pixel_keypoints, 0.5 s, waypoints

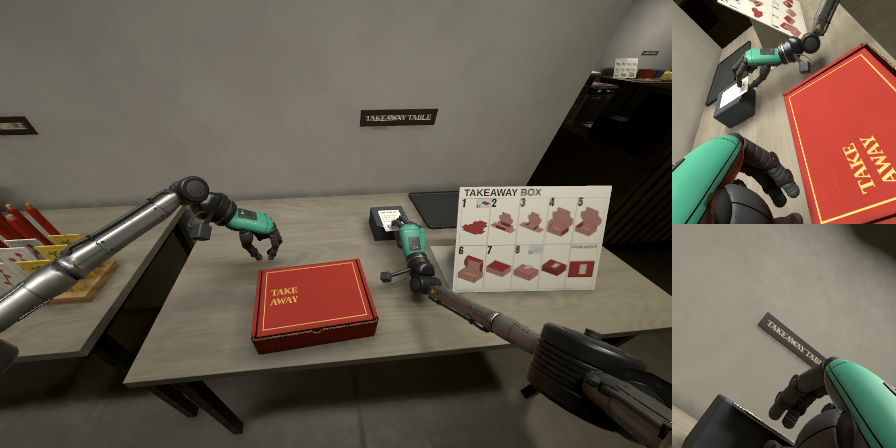R 201 15 790, -9 -24 97, -4 -97 -25, 17, tips 15 30 124, 24 62 126, 6 63 125, -10 40 67, -21 39 60. L -178 75 591, -1 77 63, -94 21 -28, 12, tips 15 -33 125, 24 -60 125, 6 -60 125, -10 -40 66, -21 -39 59. Base. Head -5 35. Camera 1366, 1 -78 -63

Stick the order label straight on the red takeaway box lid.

R573522500559510497559501503t500507500i500488499m500491500r500501500l500500500 L418487500424545502432542498t500500500i500501500m500500500r500500500l500500500 B500500500
